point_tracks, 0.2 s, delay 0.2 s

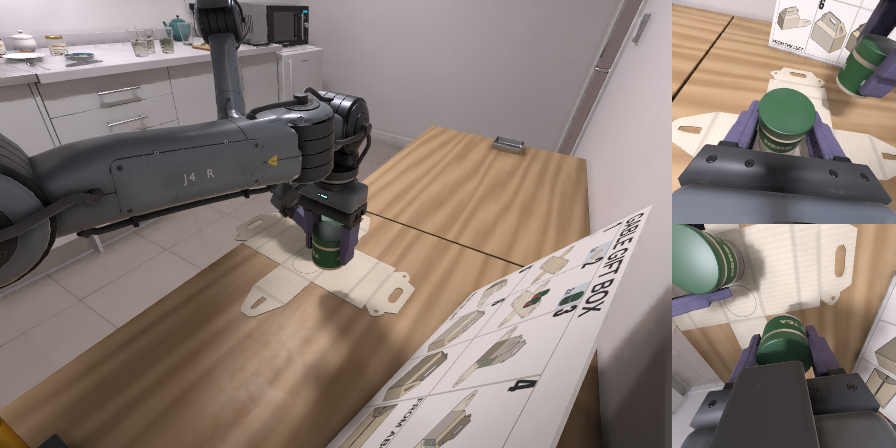R -11 38 563, -6 83 56, 82 36 -45, 58. L -13 3 689, 72 68 -17, -58 44 -69, 60. Base. Camera 451, 6 -83 -56
0: (332.6, 180.8, 0.496)
1: (310.0, 236.9, 0.580)
2: (348.4, 255.4, 0.545)
10: (287.4, 185.5, 0.709)
11: (316.4, 233.5, 0.662)
12: (339.6, 216.1, 0.717)
base: (0.000, 0.000, 0.000)

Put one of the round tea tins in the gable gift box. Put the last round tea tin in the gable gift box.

0: (332.7, 180.8, 0.496)
1: (311.3, 237.4, 0.579)
2: (347.1, 254.7, 0.546)
10: (287.2, 193.8, 0.720)
11: (317.2, 240.5, 0.676)
12: (337.3, 224.8, 0.724)
